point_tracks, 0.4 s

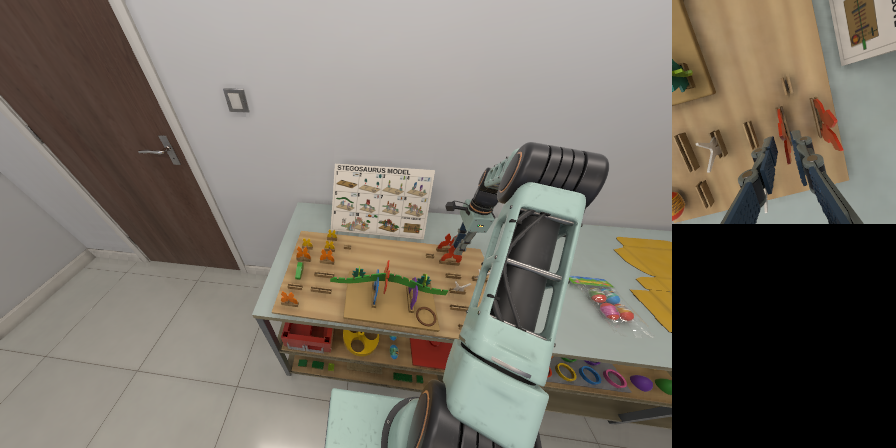R 449 84 822, 0 73 69, 14 -68 72, 22. Base. Camera 735, 0 -73 -68
0: (470.6, 222.1, 0.740)
1: (458.6, 250.3, 0.807)
2: (455.8, 241.7, 0.838)
base: (0.000, 0.000, 0.000)

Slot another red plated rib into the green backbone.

0: (470.6, 222.1, 0.740)
1: (457.9, 248.1, 0.815)
2: (456.5, 243.9, 0.830)
